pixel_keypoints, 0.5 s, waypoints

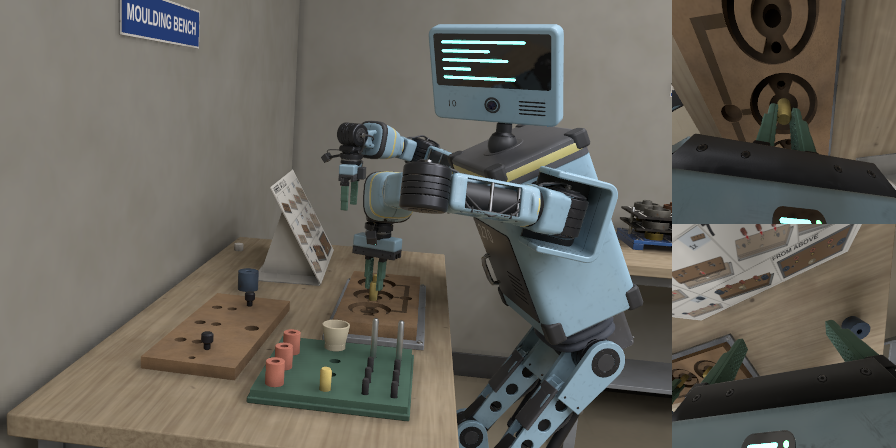R 40 -62 2130, -4 98 19, 25 -17 95, 110. L 94 149 1726, -7 98 17, -88 -14 45, 18. Base. Camera 519, 6 -98 -19

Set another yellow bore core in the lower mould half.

R514409500 L541524501533594499540597504 B500500500
